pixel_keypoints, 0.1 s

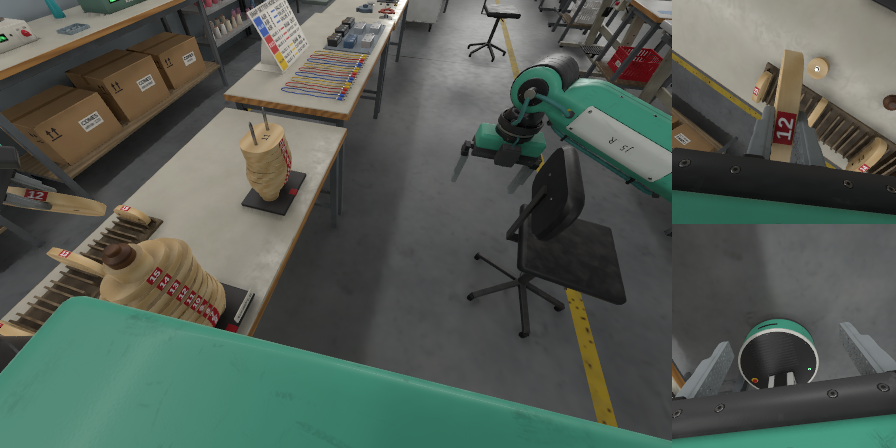R 327 -95 577, 0 60 80, 95 24 -18, 110. L -543 -49 482, -6 21 98, -4 98 -21, 20. Base. Camera 1457, 0 -60 -80

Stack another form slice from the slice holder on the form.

R675364499615426499677444500 L158390512231436516233421505 B500500500
